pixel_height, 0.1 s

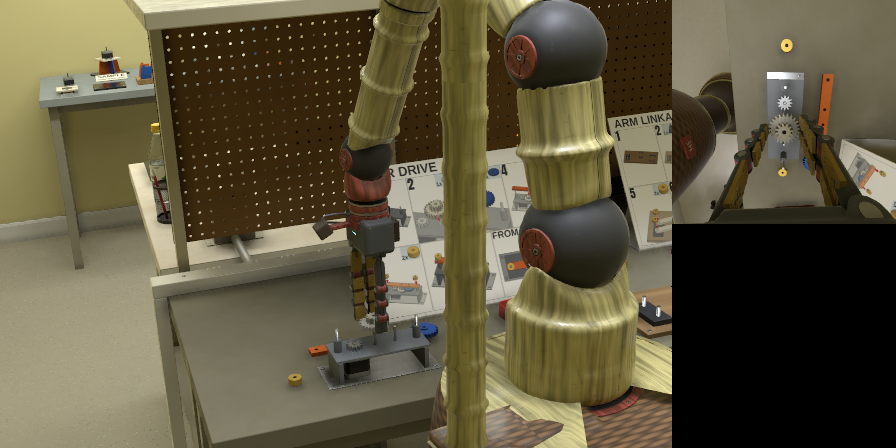R 27 678 1366, 0 100 -1, -35 1 94, 49. Base. Camera 783, -2 35 94, 100 5 0

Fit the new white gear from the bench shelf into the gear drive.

R373315101500494500490 B500500500
